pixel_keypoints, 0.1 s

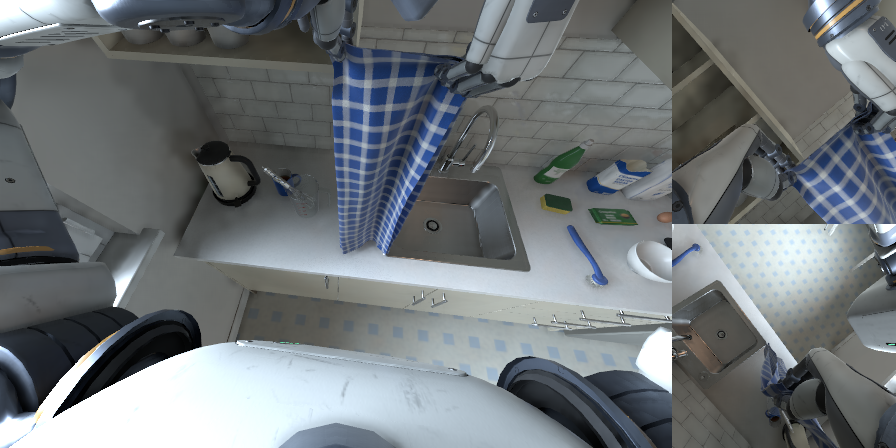R 166 -195 281, -11 -27 96, 12 95 29, 0, tips 14 39 125, 22 49 125, 3 47 126, -13 47 122, -27 49 109. L 5 -217 263, 17 -4 98, -28 96 9, 0, tips 17 -35 125, 23 -49 125, 4 -47 126, -13 -47 122, -28 -49 109. Head 7 61. Camera 1706, 0 -48 -88

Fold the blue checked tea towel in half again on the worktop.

R740180521628259513629286512t504528487i497484493m501493496r500500500l500500500 L475086499t501475490i497513495m500506496r500500500l500500500
